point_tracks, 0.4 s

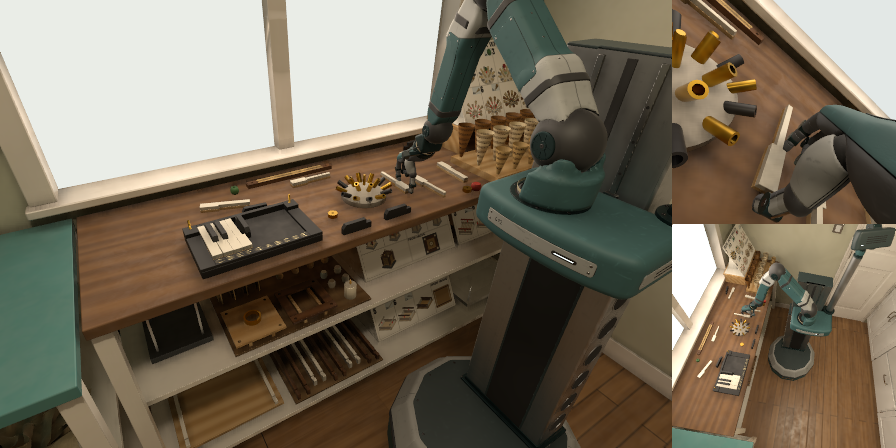R 216 -126 1232, 0 85 52, -34 -49 80, 41, tips 15 8 124, 15 85 125, 7 43 74. Base. Camera 574, 0 -84 -54
0: (407.4, 146.3, 1.169)
1: (408.7, 186.9, 1.207)
2: (399.3, 178.9, 1.256)
3: (0.015, 0.008, 0.124)
4: (0.015, 0.085, 0.125)
5: (0.007, 0.043, 0.074)
base: (0.000, 0.000, 0.000)

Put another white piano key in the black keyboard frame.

0: (406.8, 146.5, 1.168)
1: (407.1, 186.3, 1.212)
2: (399.7, 180.0, 1.250)
3: (0.015, 0.017, 0.124)
4: (0.016, 0.075, 0.125)
5: (0.007, 0.043, 0.071)
